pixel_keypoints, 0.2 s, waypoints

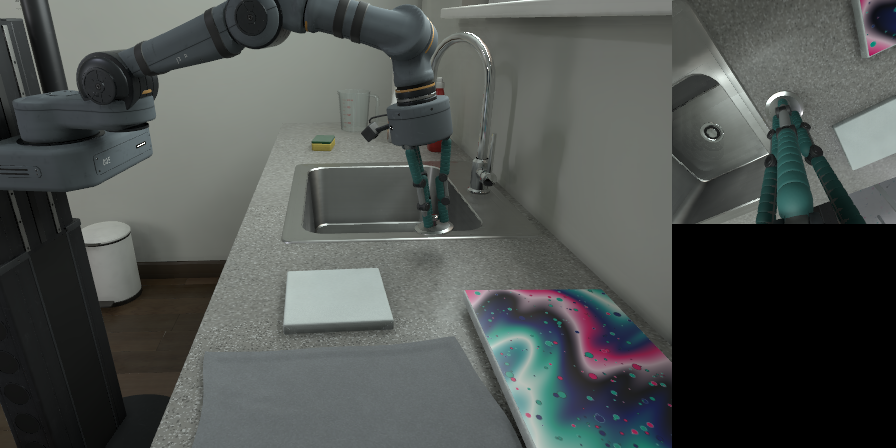R 170 -14 833, 20 92 34, 29 28 -92, 19. Base. Camera 1300, -2 -92 -39

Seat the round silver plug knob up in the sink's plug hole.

R582371519589467509595471530 B500500500
